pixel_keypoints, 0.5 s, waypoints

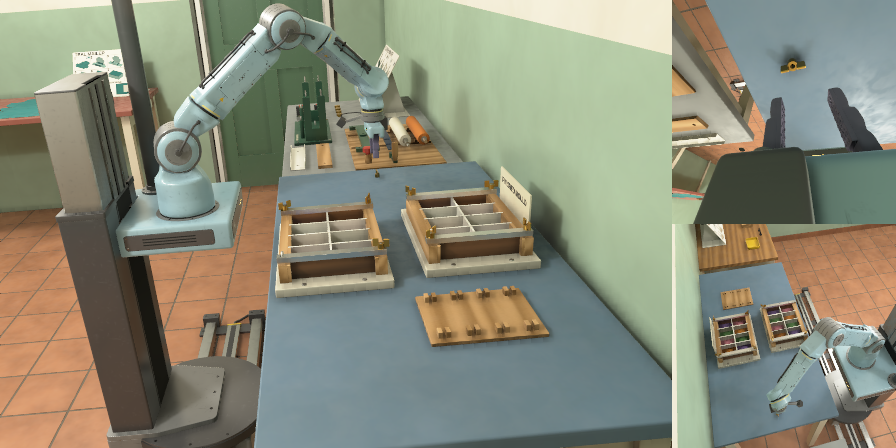R 111 -223 1842, 5 92 38, 11 38 -92, 44. Base. Camera 603, -7 -92 -39

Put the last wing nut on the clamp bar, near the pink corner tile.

R537353515536406515540416515 B500500500
